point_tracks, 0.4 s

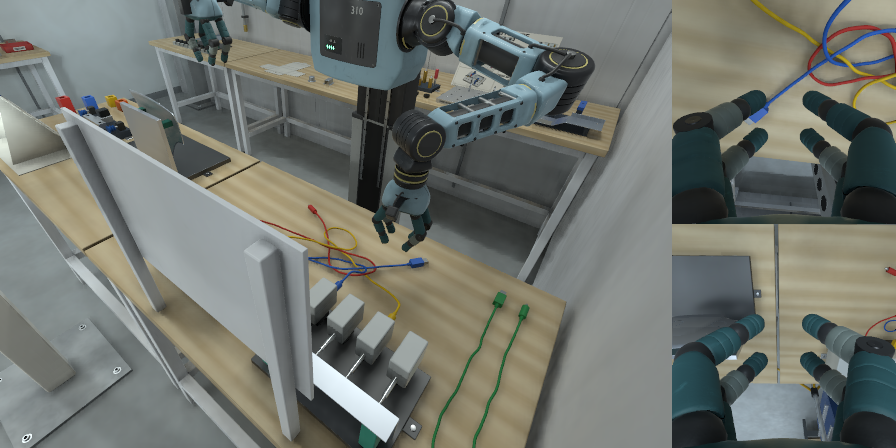R -306 -413 820, -2 77 64, 80 40 -45, 29, tips 19 -23 131, 19 22 131, -19 23 131, -19 -23 131. L 130 26 686, -2 77 63, -87 -32 36, 28, tips 19 22 131, 19 -22 131, -19 -22 131, -19 22 131. Base. Camera 1360, 2 -77 -64
0: (199.1, -3.7, 0.744)
1: (204.4, 53.4, 0.832)
2: (217.0, 56.7, 0.809)
3: (0.019, -0.023, 0.131)
4: (0.019, 0.022, 0.131)
5: (-0.019, 0.023, 0.131)
6: (-0.019, -0.023, 0.131)
10: (407.3, 186.3, 0.610)
11: (387.1, 231.6, 0.695)
12: (409.1, 239.5, 0.677)
13: (0.019, 0.022, 0.131)
14: (0.019, -0.022, 0.131)
15: (-0.019, -0.022, 0.131)
16: (-0.019, 0.022, 0.131)
base: (0.000, 0.000, 0.000)

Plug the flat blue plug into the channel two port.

0: (199.1, -3.6, 0.744)
1: (204.3, 53.4, 0.832)
2: (217.0, 56.8, 0.809)
4: (0.019, 0.023, 0.131)
5: (-0.019, 0.022, 0.131)
10: (404.9, 184.9, 0.627)
11: (387.4, 227.0, 0.717)
12: (404.7, 238.5, 0.690)
